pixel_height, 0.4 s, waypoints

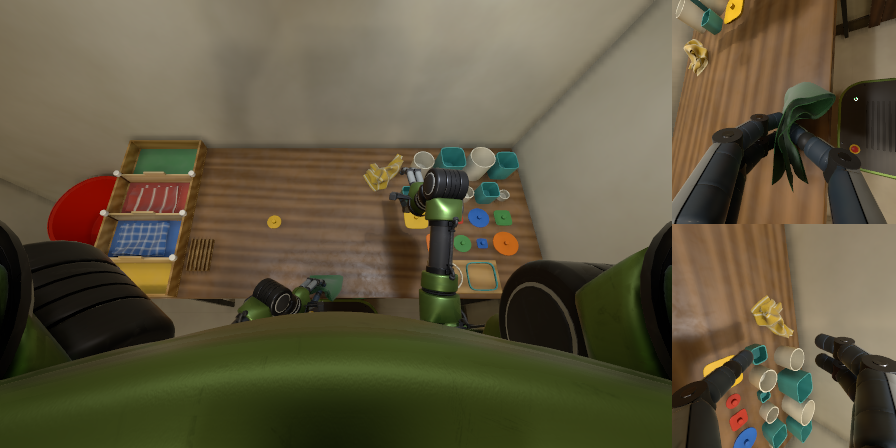R 210 730 407, -12 69 72, 6 -72 70, 65, tips 0 -42 146, 12 41 147, -12 41 147. L -53 896 126, 46 73 50, 1 55 -83, 0, tips 0 10 147, 12 -7 148, -12 -6 148. Base. Head 0 69. Camera 986, 0 93 36, 100 0 0

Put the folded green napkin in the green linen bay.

R403185256500500500501t500500500i500500500m500500500 L300255164485450497500t500485493i500510496m500513494 B500500500 E500500
